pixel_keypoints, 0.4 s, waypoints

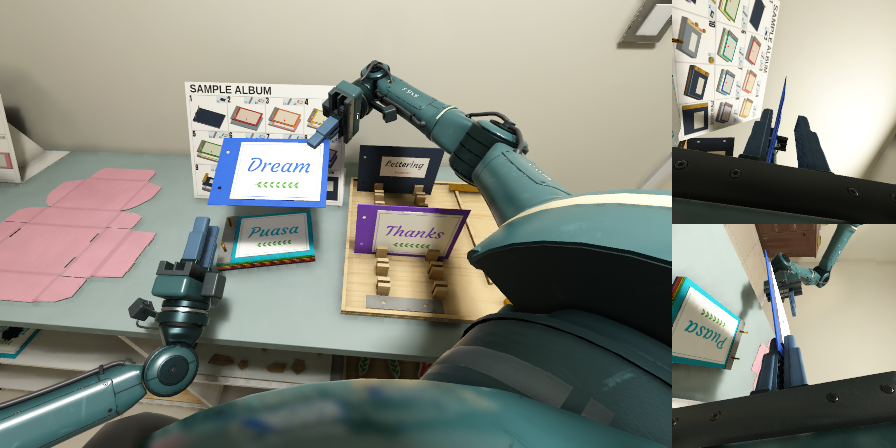R -41 -154 522, -61 73 -30, -2 -40 -92, 3. L -218 8 456, 4 -91 42, -2 -42 -91, 26. Base. Head -36 44. Camera 486, 0 -72 -70

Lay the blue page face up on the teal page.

R514325500477385494477376504 L353613504366496500378512500 B500500500
